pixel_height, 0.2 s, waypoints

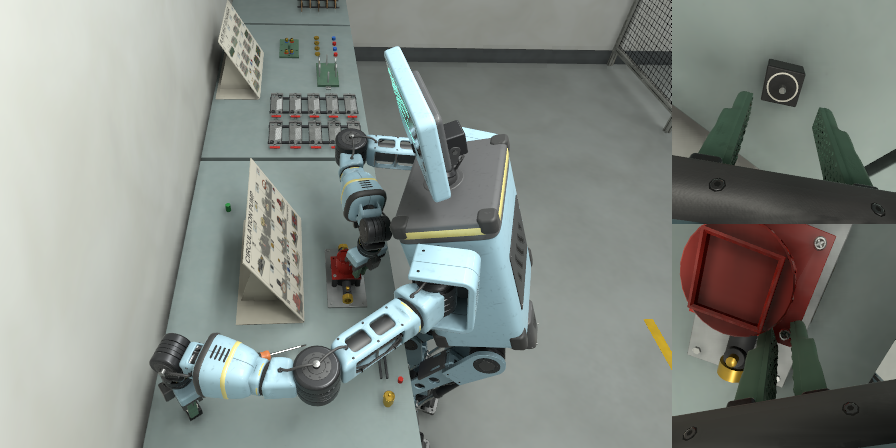R 120 1192 1003, -13 98 12, 81 4 59, 12. L -300 1196 590, 0 100 0, 61 -1 -79, 50. Base. Camera 1260, 3 70 71, 100 -4 0

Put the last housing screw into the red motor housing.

R360258123500500499500 L186401065 B500500500
